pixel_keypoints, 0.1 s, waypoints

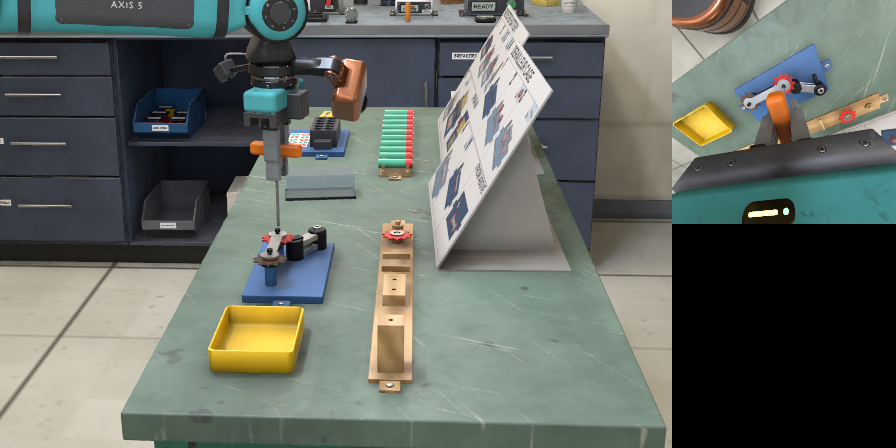R -83 -77 1456, 1 94 33, 33 -31 89, 16. Camera 556, -1 -94 -33

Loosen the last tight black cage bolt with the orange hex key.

R437292500433418509446416491
